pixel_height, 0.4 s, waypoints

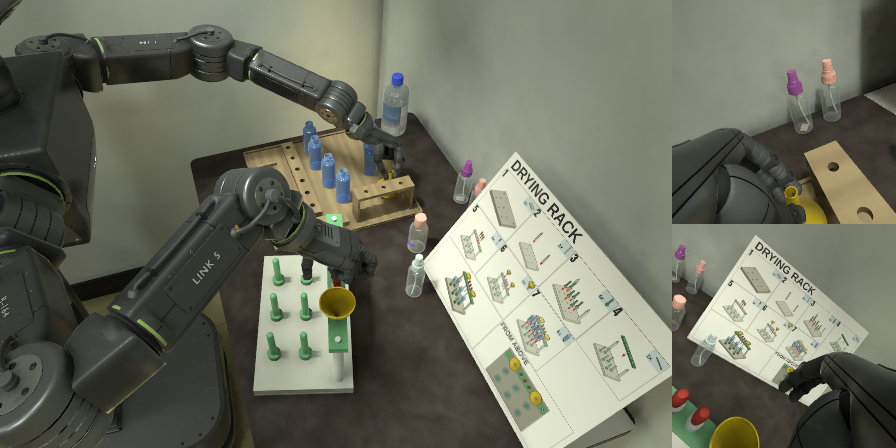R -6 613 453, 0 100 0, 100 0 7, 68, tips 12 -1 105, 20 80 106, 5 80 106, -8 34 56, -18 33 50. L 111 802 864, 13 91 -40, -93 -3 -38, 6, tips 13 -29 105, 20 -48 106, 5 -49 106, -8 -35 50, -18 -34 45. Base. Camera 875, -1 75 67, 100 1 0

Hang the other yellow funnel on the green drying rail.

R335271262500500500503t500498500i500502500m500502500r500500500l500500500 L389170077500500500494t501492498i500503499m500502499r500500501l500500501 B500500500
